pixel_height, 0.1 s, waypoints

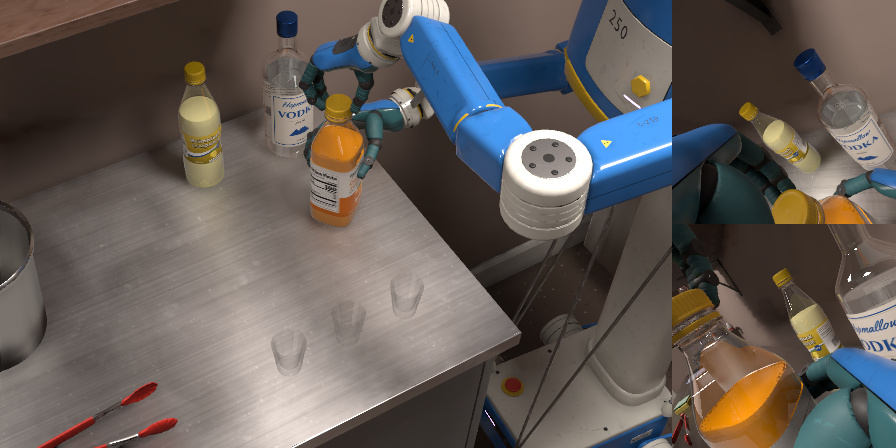R 28 1193 1159, -36 26 -90, -93 0 37, 67, tips 15 7 125, 21 88 125, 4 89 125. L 27 1064 1160, 0 100 0, 94 0 -35, 32, tips 15 -22 124, 19 -69 125, 4 -69 125. Base. Camera 1303, 2 76 65, 100 -2 0

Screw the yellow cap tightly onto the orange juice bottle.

R337162109500500500486t502540492i499473497m500484498 L339102236500554500485t503464487i500524492m501513496 B500500500
